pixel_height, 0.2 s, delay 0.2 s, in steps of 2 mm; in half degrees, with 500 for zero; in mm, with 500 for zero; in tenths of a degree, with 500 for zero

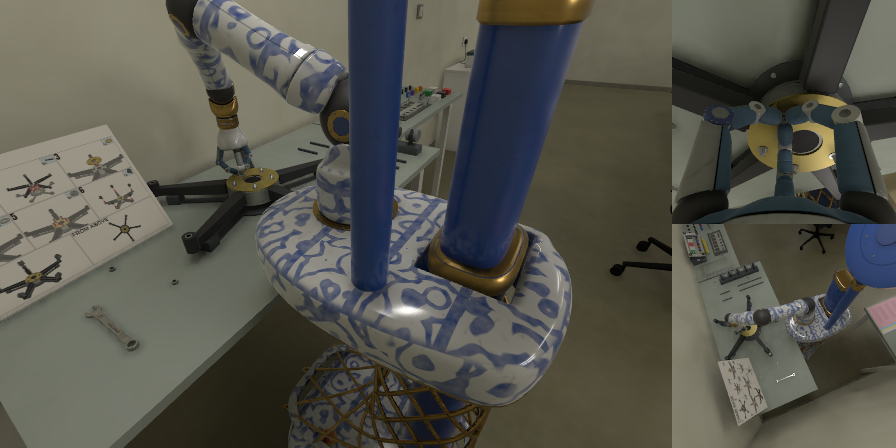R -315 443 942, 0 100 1, 100 0 -5, 7, tips 0 -12 132, 10 5 132, -10 7 132. Base. Camera 1296, -2 56 83, 100 3 0

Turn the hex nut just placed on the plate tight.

R238172427500537501499t500498500i501500500m500500500 B500500500
